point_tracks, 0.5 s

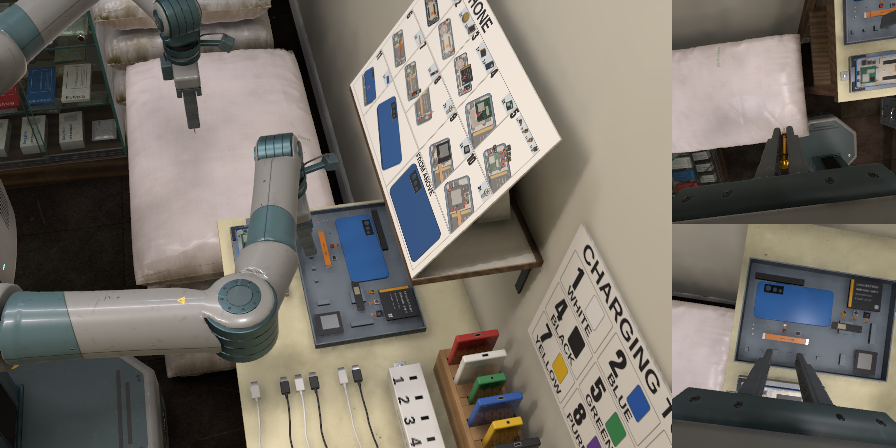R -56 30 1462, 16 57 80, 20 78 -60, 42. L -297 -218 1524, -5 62 79, 22 77 -60, 10. Base. Camera 1219, 5 -62 -79
0: (294.4, 202.4, 1.365)
1: (304.0, 226.1, 1.480)
2: (309.5, 250.8, 1.443)
10: (185.5, 73.3, 1.430)
11: (192.8, 123.3, 1.515)
12: (191.4, 113.2, 1.533)
base: (0.000, 0.000, 0.000)

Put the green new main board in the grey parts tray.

0: (238.6, 194.4, 1.376)
1: (252.2, 218.7, 1.491)
2: (256.3, 243.0, 1.453)
10: (185.6, 73.4, 1.430)
11: (192.7, 121.6, 1.518)
12: (191.7, 115.0, 1.530)
